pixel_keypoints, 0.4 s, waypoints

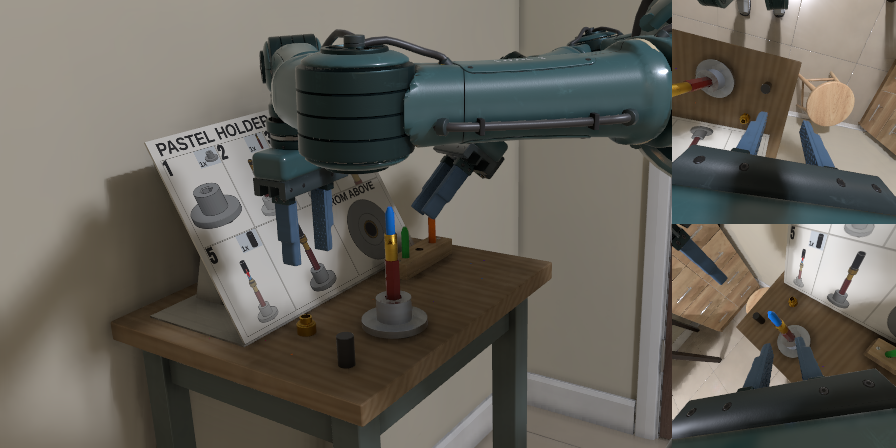R 122 -24 1107, -59 81 -2, -23 -15 96, 32. L -33 26 957, 6 95 31, -61 28 -74, 46. Base. Camera 484, -6 -95 -31

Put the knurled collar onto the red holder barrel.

R657417535606506516587496512 L451407561440563559478536559 B500500500
